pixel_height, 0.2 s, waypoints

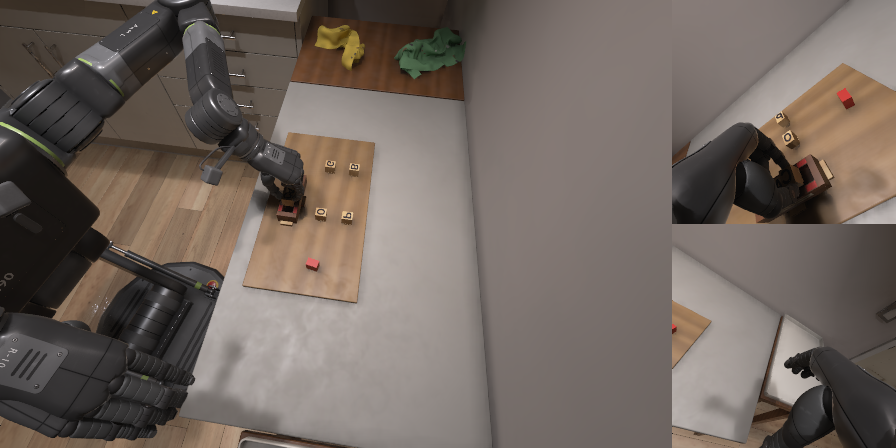R -216 387 31, 0 100 0, 95 0 -32, 96, tips 15 -12 123, 21 106 124, 4 106 125, -13 107 122, -28 104 102. L -95 572 387, 1 100 1, -99 1 13, 9, tips 15 -29 124, 16 -63 125, 7 -45 63, -10 -43 56, -22 -42 50. Camera 638, 2 87 49, 100 -2 0

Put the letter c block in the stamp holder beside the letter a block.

R135365251500500500500 L288196061500500500491t502480494i503518494m500500500r500501500l500500501
